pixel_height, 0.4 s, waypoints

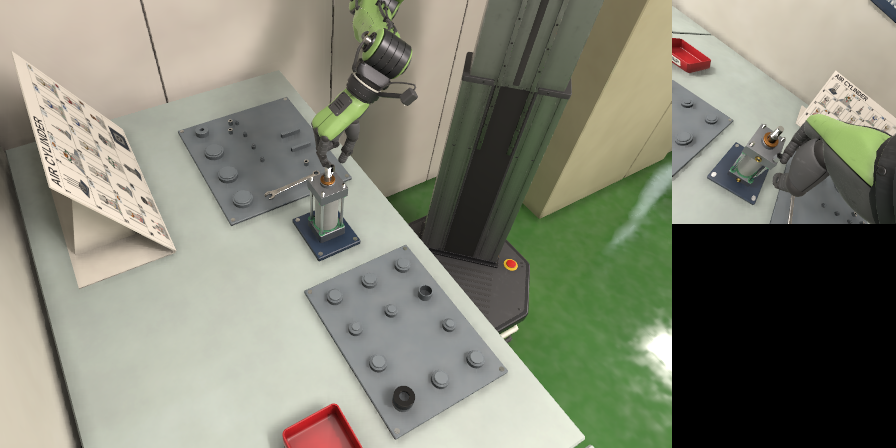R 22 721 760, 0 100 0, -87 0 -49, 7, tips 15 32 124, 16 64 125, 6 45 65, -10 43 57. Base. Camera 881, 2 77 64, 100 -3 0

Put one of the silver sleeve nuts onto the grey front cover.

R337158160500500500498t500500500i500496499m500499500r500500500 B500500500
